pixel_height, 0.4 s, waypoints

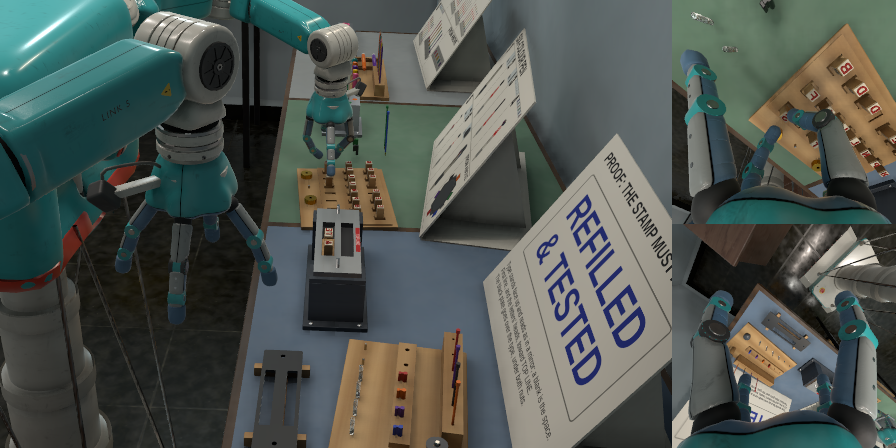R -119 427 659, 0 100 0, 9 0 100, 126, tips 0 -73 123, 72 0 123, 0 72 123, -72 0 123. L 12 625 1389, -1 100 7, 100 0 8, 15, tips 0 14 123, 91 0 113, 0 -14 123, -96 0 108. Base. Camera 678, 2 49 87, 100 -5 0

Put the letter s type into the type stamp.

L327161035500500500504t500502500i503500497m500498500r501500501 B500500500
